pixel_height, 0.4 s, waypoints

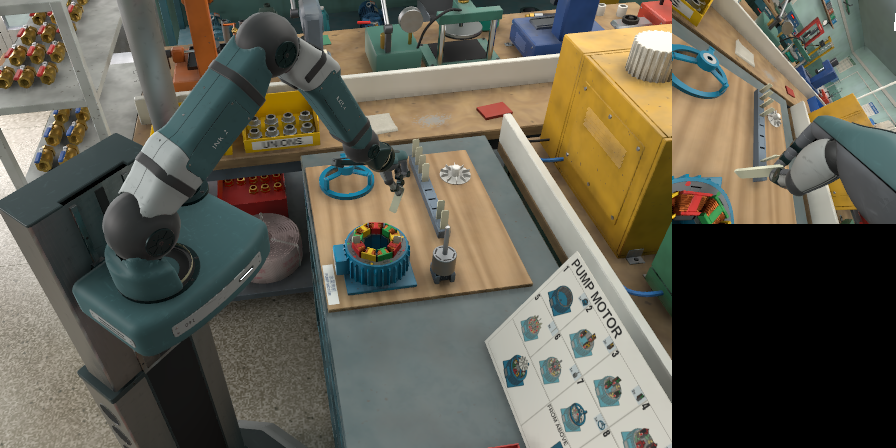R 119 912 1105, 23 97 -6, 51 -7 86, 0, tips 15 39 123, 16 53 125, 7 45 63. Base. Camera 1113, -2 68 73, 100 4 0

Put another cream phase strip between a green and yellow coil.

R374203210507519513500t501508497i501491497m500499500 B500500500
